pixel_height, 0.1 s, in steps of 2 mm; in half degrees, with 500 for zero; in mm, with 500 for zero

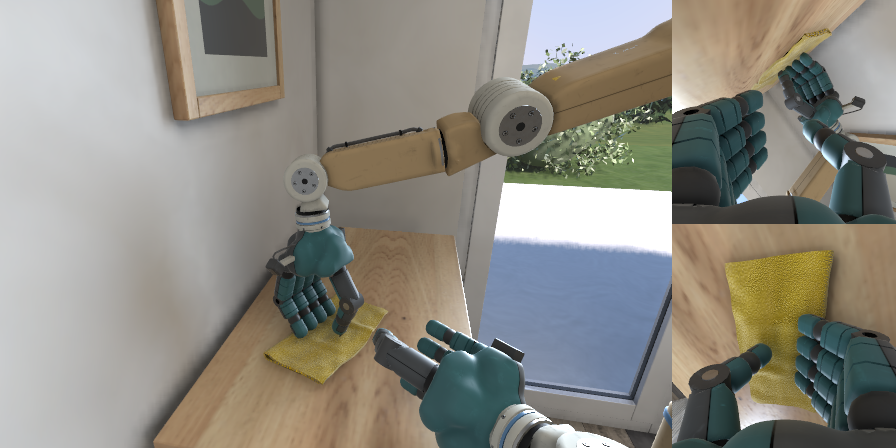R -19 436 609, 11 99 -9, -79 14 59, 32, tips 0 -30 180, 43 27 183, 14 27 183, -14 27 183, -43 27 183. L 100 370 439, -40 21 89, -80 -56 -23, 49, tips 0 39 180, 43 -36 184, 14 -36 184, -14 -36 184, -43 -36 184. Camera 1423, 0 38 93, 100 0 0

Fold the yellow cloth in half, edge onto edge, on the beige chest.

R326317495503498503508t500495500i500505500m500505500r500505500l500505500 L407350526500500500501t500501500i500500500m500500500r500500500l500500500
